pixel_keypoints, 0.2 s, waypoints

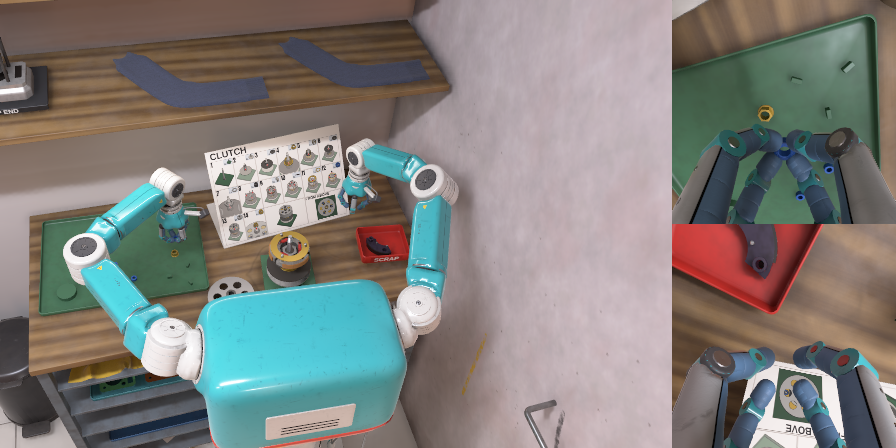R 53 -56 1946, -9 65 75, -99 -17 2, 24, tips 0 -19 123, 19 0 123, 0 19 123, -19 0 123. L -454 36 1821, -9 65 75, 70 58 -42, 10, tips 0 12 122, 11 0 122, 0 -11 122, -12 0 122. Base. Camera 1555, 9 -65 -75

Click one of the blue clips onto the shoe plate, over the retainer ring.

R521429500523473500511469500t500500500i499500500m500500500r500500500 L371467482376514484372508482t500486492i478500486m500520486r521500487 B500500500
